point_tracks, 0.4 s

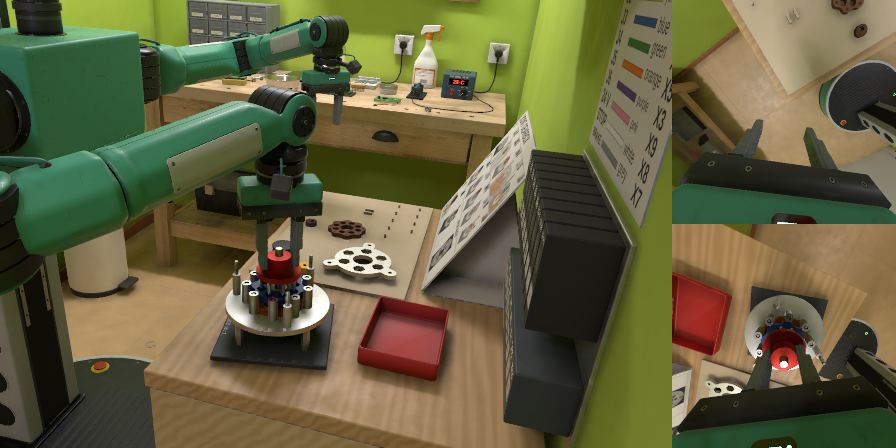R -83 50 795, -6 91 41, -96 6 -28, 35. L -29 -254 1354, -6 91 41, -84 17 -52, 60. Camera 503, 6 -91 -41
0: (279.2, 179.0, 0.747)
1: (296.5, 255.7, 0.803)
2: (259.0, 258.8, 0.788)
10: (325.9, 70.1, 1.305)
11: (309.1, 121.3, 1.333)
12: (336.8, 118.8, 1.374)

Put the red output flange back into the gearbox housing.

0: (279.1, 181.5, 0.749)
1: (294.3, 258.0, 0.805)
2: (260.8, 260.9, 0.790)
10: (325.8, 70.1, 1.305)
11: (309.0, 121.2, 1.333)
12: (336.7, 118.7, 1.374)
